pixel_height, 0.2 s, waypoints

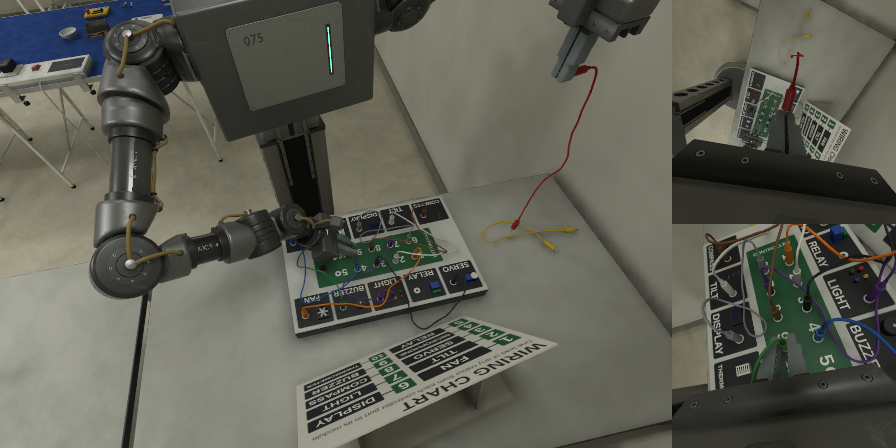R -10 766 452, 68 73 8, 12 0 -99, 11. L 318 315 479, 0 100 1, 33 0 -94, 2. Base. Camera 831, -5 82 57, 100 6 0

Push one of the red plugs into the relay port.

R351248063500500499489 L564070516500501500498 B500500501
